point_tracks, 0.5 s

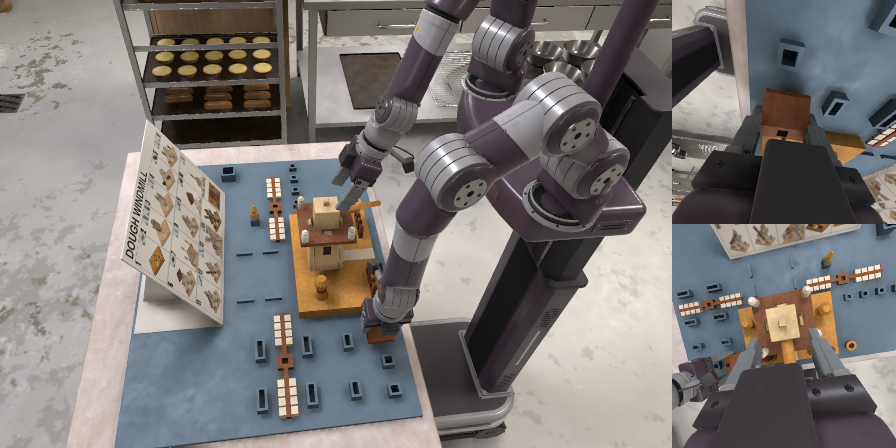R 11 -67 1078, -45 63 63, -13 -75 65, 68. L 96 219 1100, -7 45 89, -99 8 -12, 58. Base. Camera 1914, 5 -67 -74
0: (367.8, 151.4, 1.002)
1: (342.9, 206.7, 1.049)
2: (337.4, 177.6, 1.107)
10: (388.0, 306.7, 0.993)
11: (361.3, 325.1, 1.095)
12: (396.3, 321.4, 1.105)
base: (0.000, 0.000, 0.000)

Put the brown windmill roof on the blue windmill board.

0: (368.4, 151.1, 1.002)
1: (343.5, 206.4, 1.049)
2: (337.9, 177.3, 1.106)
10: (388.6, 306.3, 0.994)
11: (364.0, 324.5, 1.096)
12: (394.8, 321.3, 1.105)
